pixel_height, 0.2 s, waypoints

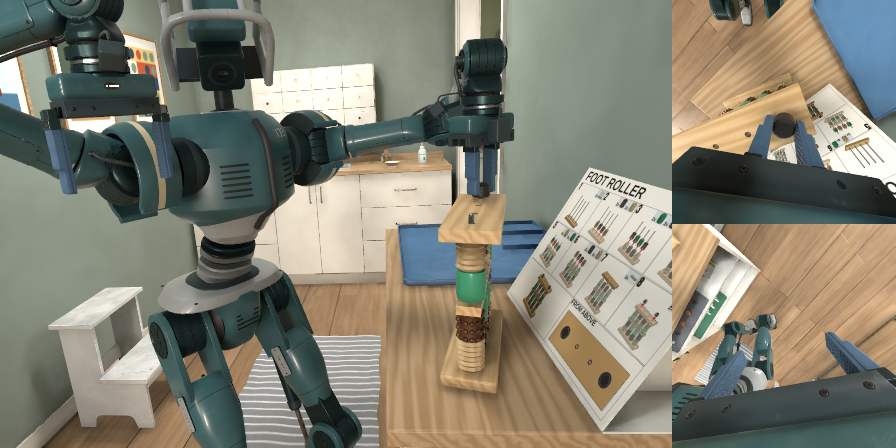R -276 62 563, 0 100 0, -67 0 -74, 110. L 242 145 770, 0 100 0, 84 0 54, 29. Base. Camera 408, -2 25 97, 100 7 0

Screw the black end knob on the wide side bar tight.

R120175345 L480185263500500500516 B500500500
